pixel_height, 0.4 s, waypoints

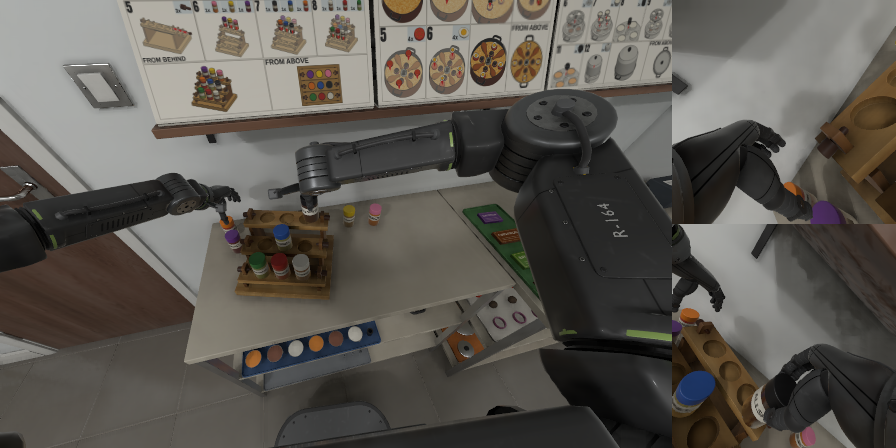R -68 364 427, -3 99 15, -23 -15 96, 36, tips 12 14 104, 18 62 106, 4 63 106, -10 55 102, -23 56 91. L -314 464 494, 2 99 15, -11 16 -98, 72, tips 12 3 105, 17 -82 106, 4 -82 106, -11 -81 102, -23 -82 89. Base. Camera 620, 0 73 69, 100 0 0

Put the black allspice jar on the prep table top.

R337181246499506500485t501518496i499489498m500492498r500499500l500500500 L242207191499509500500t500500500i500500500m500500500r500500500l500500500 B500500500
